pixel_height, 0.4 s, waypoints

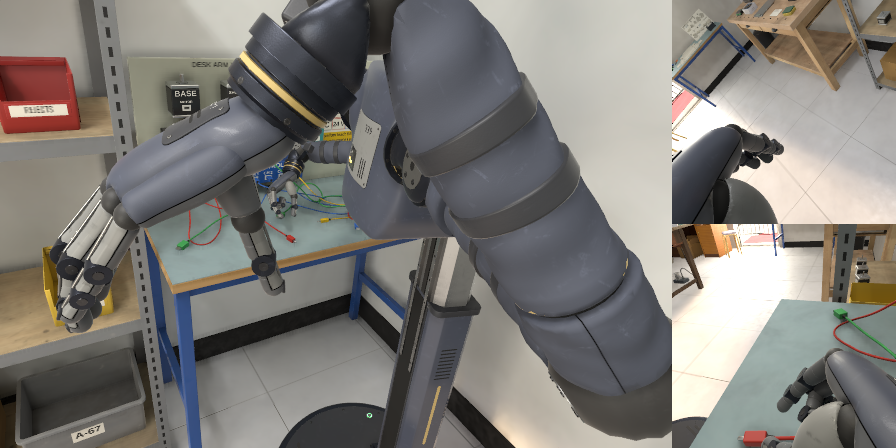R -96 592 1190, 33 76 -56, -86 0 -51, 13, tips 15 27 124, 15 67 125, 6 44 75, -10 40 67, -22 39 60. L -86 184 248, 0 100 0, 97 0 22, 96, tips 15 12 123, 21 -106 124, 4 -106 125, -13 -107 122, -28 -104 102. Base. Camera 666, 4 46 89, 100 -9 0

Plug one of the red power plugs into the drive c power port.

R293218060498470498501t500500500i500500500m500500500r500500499l500500500 L186285481 B500500500
